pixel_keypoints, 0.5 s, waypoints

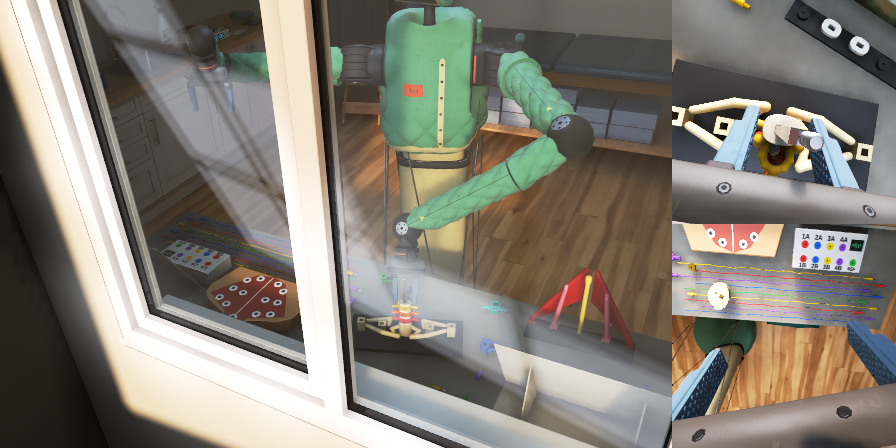R -383 -366 1970, 7 84 53, -97 -5 22, 110. L 201 219 1829, -3 100 4, -98 -4 20, 44. Base. Camera 2097, -7 -85 -53

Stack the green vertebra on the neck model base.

R371269500397325500359324500 L569533504558594503577596504 B500500500
